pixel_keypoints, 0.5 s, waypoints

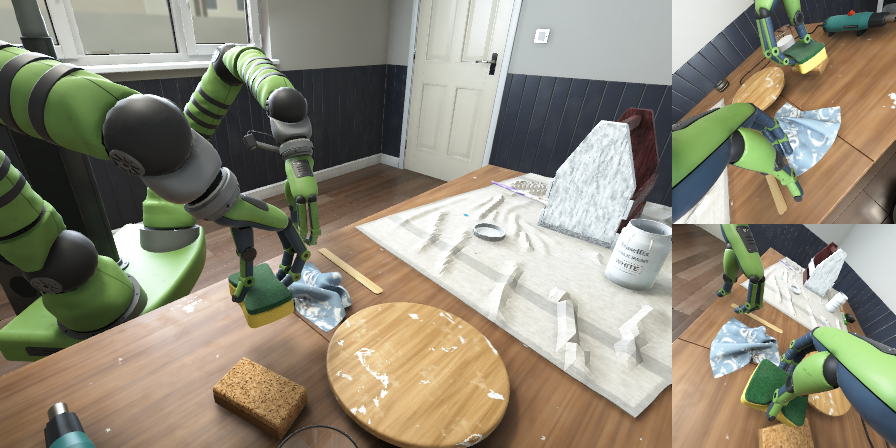R -108 87 522, -4 89 45, 84 -21 49, 47, tips 14 10 146, 23 72 144, 7 72 144. L -72 19 747, -4 86 52, -42 -48 77, 44, tips 15 -5 146, 23 -63 144, 6 -64 144. Camera 440, 1 -89 -46

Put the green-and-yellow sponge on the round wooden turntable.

R529502442504619479542619423t500502500i500497499m500497499 L463432500459504492468522508t500489501i500501499m500502500
